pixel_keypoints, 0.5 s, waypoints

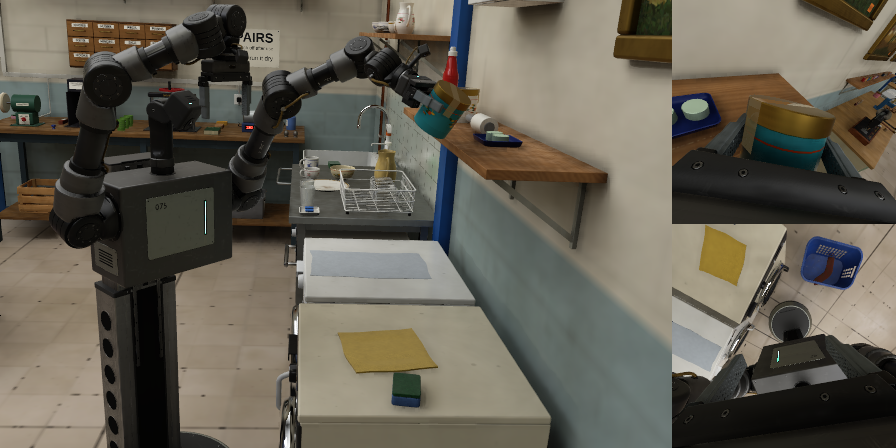R -263 -268 1515, -4 96 29, -67 19 -72, 110. L 262 -274 1482, 69 56 -46, -62 13 -77, 89. Camera 806, 4 -96 -29

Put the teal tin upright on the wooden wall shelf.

R390255500 L596290464643308474649304478
